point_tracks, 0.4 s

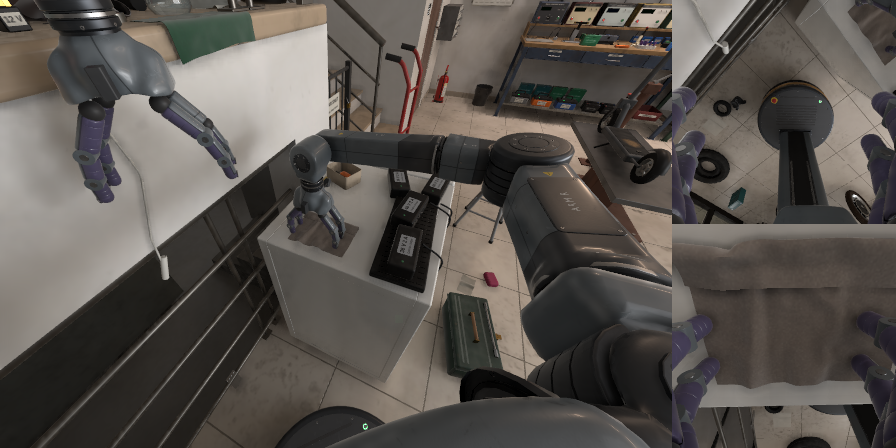R -63 24 772, 0 71 71, 91 30 -30, 129, tips 23 -73 177, 22 75 177, -22 76 177, -22 -75 177. L -261 -81 384, 0 71 71, 94 -24 24, 151, tips 22 88 176, 22 -88 176, -22 -88 176, -22 88 176. Head -20 45. Camera 1430, 0 -71 -71
0: (312.9, 201.7, 0.687)
1: (295.5, 223.6, 0.794)
2: (336.5, 238.0, 0.750)
3: (0.023, -0.073, 0.177)
4: (0.022, 0.075, 0.177)
5: (-0.022, 0.076, 0.177)
6: (-0.022, -0.075, 0.177)
10: (123.9, 89.1, 0.299)
11: (227.1, 162.3, 0.405)
12: (107.6, 183.1, 0.363)
13: (0.022, 0.088, 0.176)
14: (0.022, -0.088, 0.176)
15: (-0.022, -0.088, 0.176)
16: (-0.022, 0.088, 0.176)
head: (-0.351, 0.785)

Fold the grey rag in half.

0: (313.1, 202.3, 0.689)
1: (298.2, 225.0, 0.793)
2: (333.7, 237.5, 0.754)
3: (0.023, -0.065, 0.178)
4: (0.022, 0.063, 0.177)
5: (-0.022, 0.066, 0.178)
6: (-0.022, -0.065, 0.178)
10: (124.3, 89.2, 0.300)
11: (227.2, 162.3, 0.405)
12: (107.9, 183.1, 0.364)
head: (-0.349, 0.784)
